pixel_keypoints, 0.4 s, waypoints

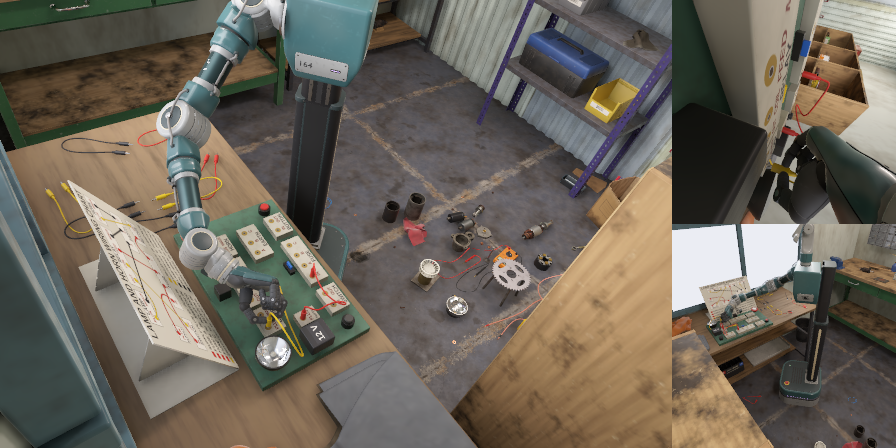R -139 214 1062, 32 93 -20, 90 -23 37, 0, tips 17 35 106, 19 55 108, 7 45 63, -10 43 56, -22 42 51. Base. Camera 1791, 14 -66 -74

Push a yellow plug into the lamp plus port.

R419569502t503516490i503486491m500499500r500500500l501499501 B500500500
